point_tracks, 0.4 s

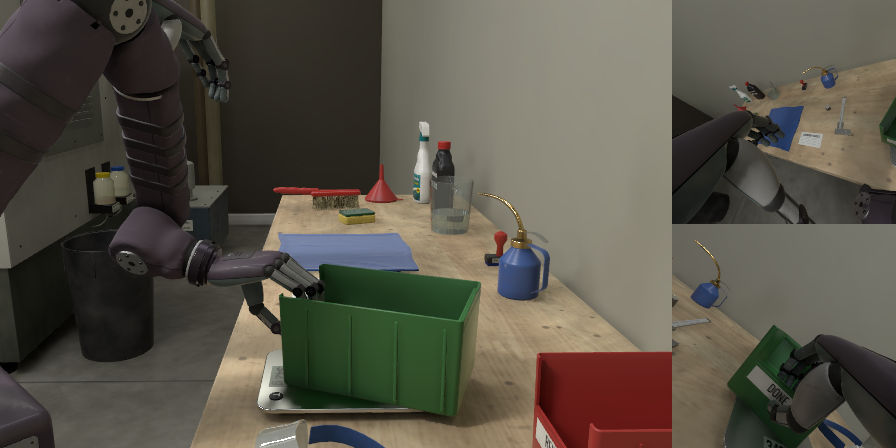R -47 143 851, 58 81 10, 81 -56 -19, 23, tips 15 23 139, 21 61 141, 4 61 140, -12 61 136, -28 64 121. L -233 -201 940, 0 97 23, -69 17 -70, 114, tips 15 24 137, 21 -109 141, 4 -109 141, -13 -110 136, -28 -111 118. Camera 411, 0 -97 -23
0: (251.1, 256.3, 0.839)
1: (289.6, 332.6, 0.855)
2: (313.7, 316.7, 0.847)
3: (0.015, 0.023, 0.139)
4: (0.021, 0.061, 0.141)
5: (0.004, 0.061, 0.140)
6: (-0.012, 0.061, 0.136)
7: (-0.028, 0.064, 0.121)
10: (181.1, 12.8, 0.913)
11: (146.2, 94.7, 0.893)
12: (221.1, 93.3, 0.987)
13: (0.015, 0.024, 0.137)
14: (0.021, -0.109, 0.141)
15: (0.004, -0.109, 0.141)
16: (-0.013, -0.110, 0.136)
17: (-0.028, -0.111, 0.118)

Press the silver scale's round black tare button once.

0: (233.8, 202.1, 0.821)
1: (269.9, 282.4, 0.838)
2: (295.1, 267.0, 0.830)
5: (0.004, 0.060, 0.140)
6: (-0.013, 0.061, 0.136)
10: (180.7, 12.7, 0.912)
11: (145.9, 94.6, 0.893)
12: (220.9, 93.1, 0.987)
